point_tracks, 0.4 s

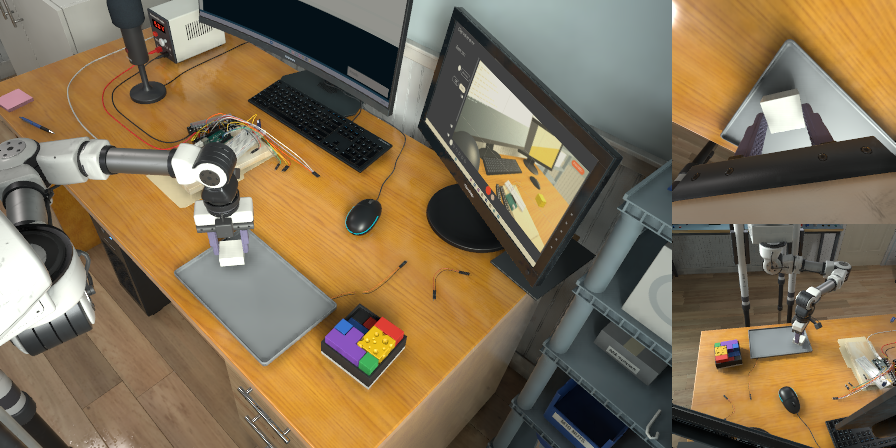R -220 48 1146, -1 69 73, 99 -8 9, 49. Base. Camera 1661, 2 -69 -73
0: (222.1, 205.2, 1.059)
1: (213.1, 247.3, 1.143)
2: (246.5, 244.7, 1.149)
base: (0.000, 0.000, 0.000)

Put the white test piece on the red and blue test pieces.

0: (220.0, 186.9, 1.023)
1: (213.6, 231.9, 1.107)
2: (242.2, 229.6, 1.112)
